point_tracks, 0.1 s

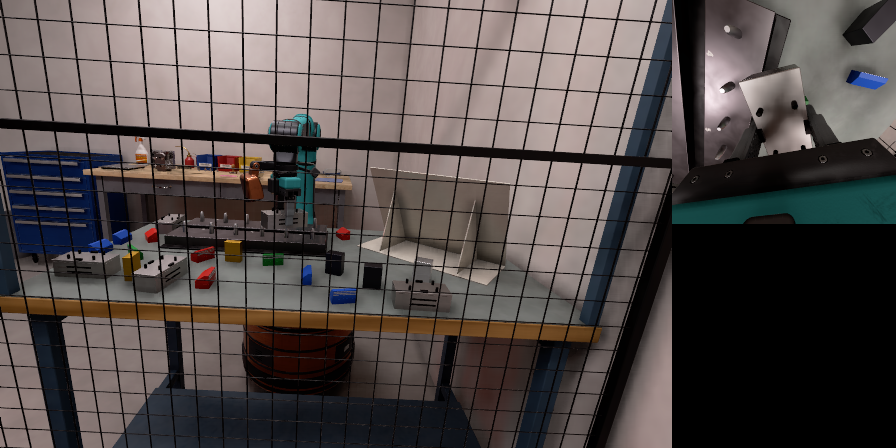R -146 -15 922, -6 97 24, 52 24 -82, 56. Base. Camera 346, 6 -97 -25
0: (284.3, 175.2, 0.893)
1: (278.3, 214.7, 0.953)
2: (288.8, 220.8, 0.891)
base: (0.000, 0.000, 0.000)

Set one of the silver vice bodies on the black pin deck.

0: (293.5, 170.6, 0.943)
1: (291.4, 208.6, 1.004)
2: (293.8, 213.6, 0.942)
